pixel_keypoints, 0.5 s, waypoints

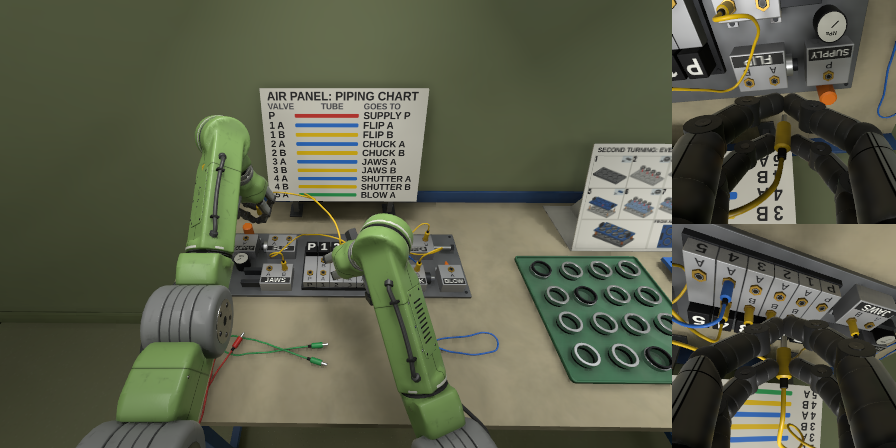R 18 88 725, -21 22 95, -93 27 -26, 0, tips 18 -6 147, 18 6 148, -18 11 147, -18 -12 146. L -192 -27 795, 3 48 88, -99 -10 9, 0, tips 18 5 146, 18 -7 146, -18 -12 147, -18 11 147. Base. Head 0 46. Camera 744, -1 -69 -72

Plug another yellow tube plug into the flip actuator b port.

R519548495508556496500560496t500506497i500489495m500492497r500507497 L403440495413482497424483496t500497498i500505497m500508497r500492497 E500503
